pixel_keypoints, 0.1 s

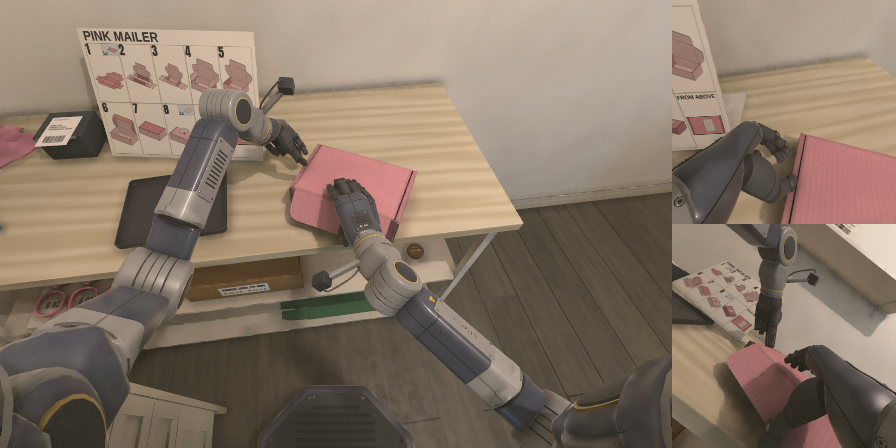R 6 -23 659, -20 -6 98, -23 -97 -11, 96, tips 15 -18 119, 21 106 124, 4 106 125, -12 107 122, -28 104 103. L -82 -161 728, 54 55 64, 20 65 -73, 24, tips 15 -27 124, 24 -66 125, 7 -66 125, -10 -40 66, -21 -39 60. Base. Head 0 55. Camera 595, 0 -57 -82

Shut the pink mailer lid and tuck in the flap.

R518477492509514494497435493t497503501i500500500m501499500l500501499 L432348514466411517465399509t491499499i500500500m499501500r500500499l500500500 B500500500
